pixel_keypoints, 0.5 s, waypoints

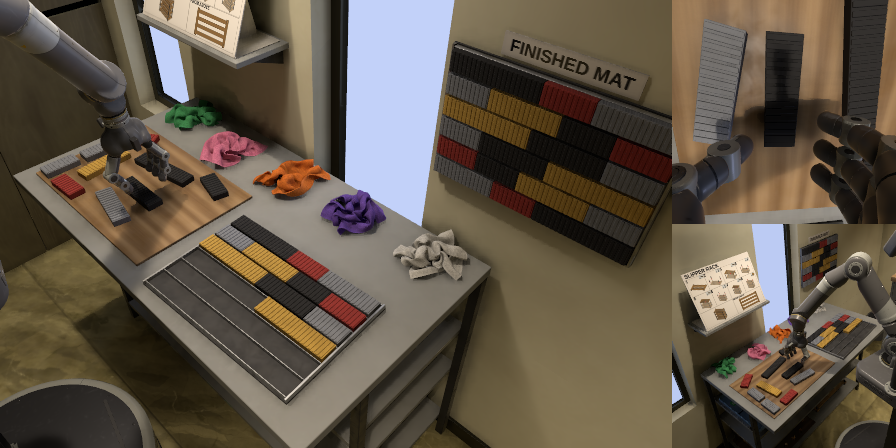R -502 -120 1425, 7 69 72, 69 -56 47, 60, tips 0 -43 176, 30 40 178, 0 40 178, -30 40 178. Base. Camera 955, 1 -75 -66

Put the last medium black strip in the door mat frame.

R284373526285441522313416525t500500500i500500500m500500500r500500500 B500500500
